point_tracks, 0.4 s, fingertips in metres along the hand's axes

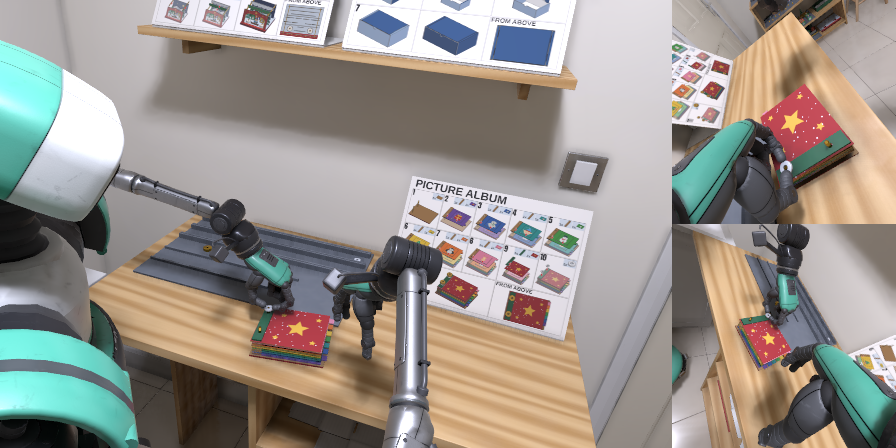R 30 179 782, -8 90 44, -39 -43 81, 86, tips 15 -4 124, 24 97 126, 6 97 125, -10 41 66, -21 39 60. L -142 183 1003, -14 88 45, -98 -18 6, 5, tips 18 -32 107, 19 -59 108, 6 -45 63, -10 -43 56, -22 -42 51. Base. Camera 679, 8 -89 -45
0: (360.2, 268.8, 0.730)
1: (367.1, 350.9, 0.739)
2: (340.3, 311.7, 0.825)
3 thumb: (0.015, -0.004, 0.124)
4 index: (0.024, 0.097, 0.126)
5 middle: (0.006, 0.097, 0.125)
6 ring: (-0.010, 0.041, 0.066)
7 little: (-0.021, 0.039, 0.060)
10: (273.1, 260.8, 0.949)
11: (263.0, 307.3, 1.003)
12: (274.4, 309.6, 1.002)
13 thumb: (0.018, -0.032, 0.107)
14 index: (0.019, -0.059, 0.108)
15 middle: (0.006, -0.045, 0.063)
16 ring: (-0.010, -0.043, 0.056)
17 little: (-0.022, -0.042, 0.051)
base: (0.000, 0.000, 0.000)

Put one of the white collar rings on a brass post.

0: (360.2, 268.8, 0.730)
1: (367.1, 350.8, 0.739)
2: (340.4, 311.7, 0.825)
3 thumb: (0.016, -0.004, 0.124)
5 middle: (0.006, 0.098, 0.125)
10: (273.3, 262.5, 0.951)
11: (264.4, 309.0, 1.005)
12: (273.5, 310.8, 1.004)
13 thumb: (0.018, -0.041, 0.103)
14 index: (0.020, -0.049, 0.102)
